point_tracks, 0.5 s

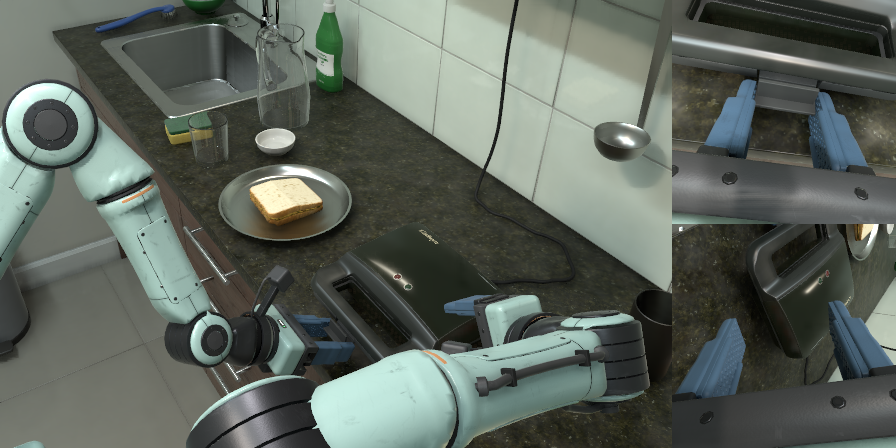R 150 133 779, -32 10 94, -23 -97 3, 70. L -4 166 987, 73 12 67, 53 52 -67, 45. Camera 1630, 1 -80 -60
0: (528.4, 347.0, 0.666)
1: (476.2, 378.9, 0.778)
2: (457.8, 301.3, 0.781)
10: (265.6, 337.8, 0.907)
11: (344.5, 353.1, 0.966)
12: (320.5, 324.5, 1.009)

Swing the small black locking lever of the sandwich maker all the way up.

0: (528.1, 346.6, 0.667)
1: (475.9, 378.7, 0.778)
2: (457.4, 301.0, 0.781)
10: (276.9, 305.3, 0.884)
11: (350.1, 333.5, 0.949)
12: (325.7, 306.0, 0.992)
